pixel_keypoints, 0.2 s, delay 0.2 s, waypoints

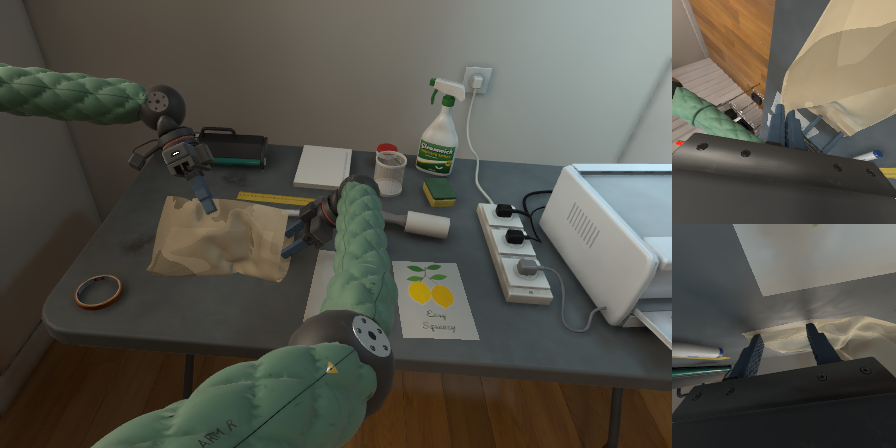R -110 42 1003, -76 49 42, -3 63 -78, 60. L -243 -33 849, 43 90 5, -1 -5 100, 2. Camera 685, 6 -78 -63

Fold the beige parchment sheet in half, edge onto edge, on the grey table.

R490489502453510504449547499 L349389513376472505374472512
